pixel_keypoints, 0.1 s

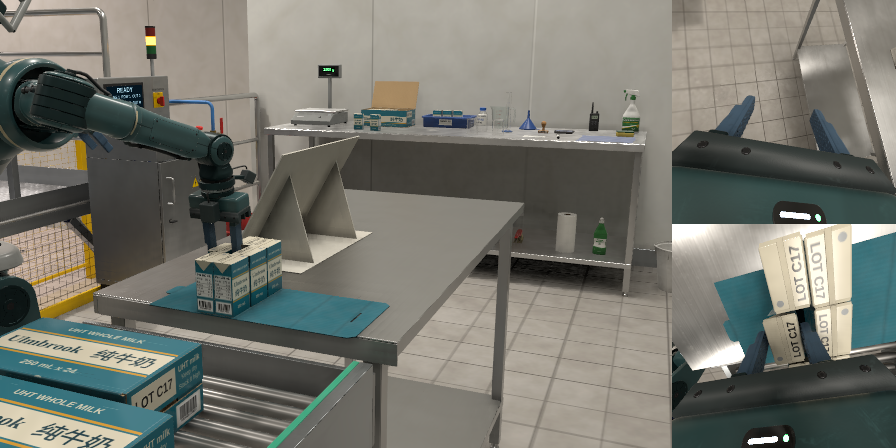R -220 55 1417, 5 94 34, 91 9 -40, 46. L -659 -218 1999, 44 64 63, 72 16 -67, 78. Base. Camera 471, 0 -97 -23

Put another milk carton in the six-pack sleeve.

R382446497 L236335500274385500256380500
